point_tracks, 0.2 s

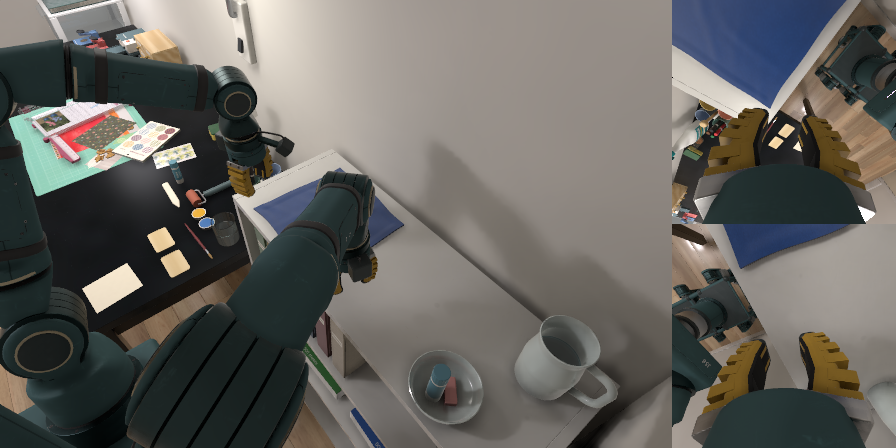R 23 93 718, 5 66 75, 92 -33 22, 35. L -165 -89 834, 4 65 76, -47 68 -56, 35. Camera 689, -2 -67 -74
0: (346.1, 232.5, 0.628)
1: (333.7, 282.6, 0.712)
2: (362.6, 271.3, 0.724)
10: (240.5, 130.0, 0.743)
11: (245.0, 187.6, 0.818)
12: (261.1, 170.5, 0.849)

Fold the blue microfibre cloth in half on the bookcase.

0: (329.0, 222.4, 0.656)
1: (320.3, 272.4, 0.739)
2: (346.4, 259.8, 0.754)
10: (242.5, 135.7, 0.768)
11: (246.1, 190.2, 0.845)
12: (264.4, 175.2, 0.872)
